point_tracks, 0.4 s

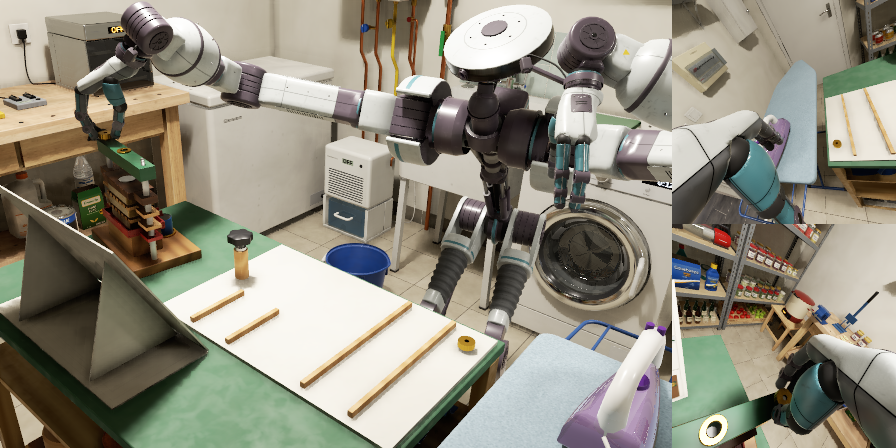R -520 -211 1348, -2 90 44, -100 -6 7, 24, tips 22 36 153, 34 80 154, 9 82 155. L 401 -71 1074, -3 90 44, 18 -43 88, 119, tips 21 14 152, 30 -130 154, 6 -130 154. Camera 684, 3 -90 -44
0: (96.1, 75.6, 1.295)
1: (113.7, 129.7, 1.346)
2: (94.6, 128.7, 1.350)
3: (0.022, 0.036, 0.153)
4: (0.034, 0.080, 0.154)
5: (0.009, 0.082, 0.155)
10: (571.8, 118.2, 1.020)
11: (552.8, 169.6, 1.135)
12: (564.7, 198.7, 1.012)
13: (0.021, 0.014, 0.152)
14: (0.030, -0.130, 0.154)
15: (0.006, -0.130, 0.154)

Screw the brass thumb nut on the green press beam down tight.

0: (96.2, 75.0, 1.297)
1: (116.1, 126.3, 1.366)
2: (92.3, 130.7, 1.333)
3: (0.021, 0.029, 0.153)
4: (0.034, 0.086, 0.155)
5: (0.009, 0.088, 0.155)
10: (572.0, 117.6, 1.021)
11: (552.8, 169.1, 1.136)
12: (564.8, 198.0, 1.013)
